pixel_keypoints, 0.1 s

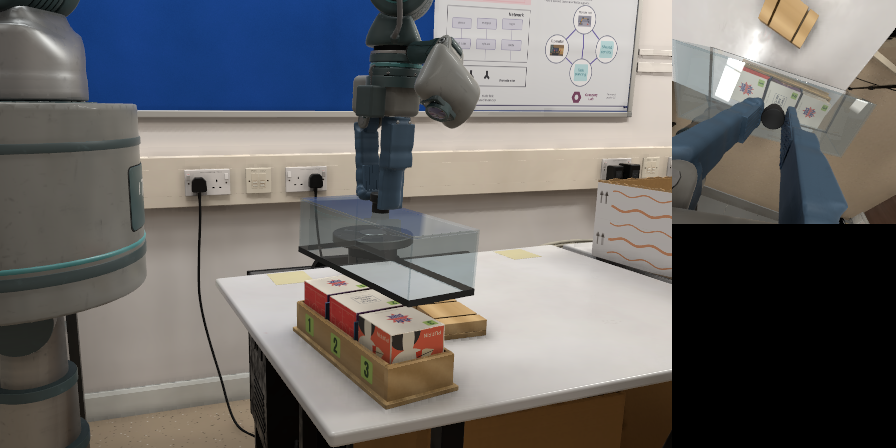R 64 -31 722, -5 98 21, 52 20 -83, 26. Camera 318, 0 -98 -20

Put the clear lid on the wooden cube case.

R552329476540477463548482492
